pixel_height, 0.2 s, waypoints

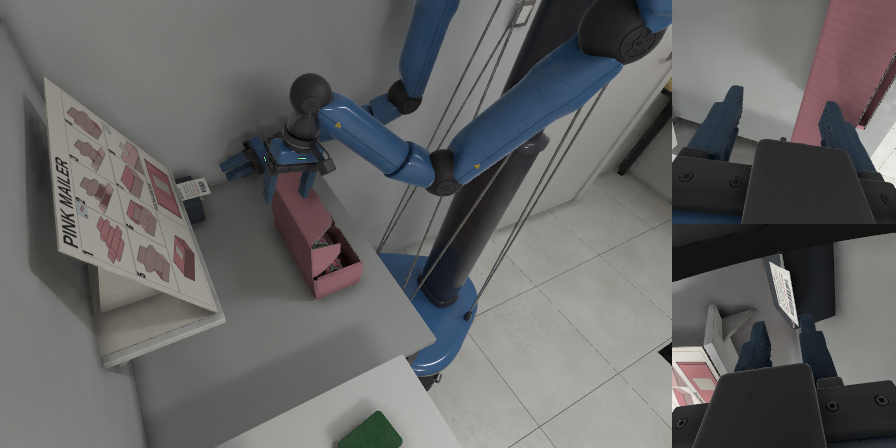R -244 767 860, -85 31 -42, 28 95 13, 30. L -58 597 613, -20 97 -10, 87 22 44, 72. Base. Camera 875, 6 75 66, 100 -8 0

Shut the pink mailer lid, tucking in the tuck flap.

R227170109500500500500 L285191279
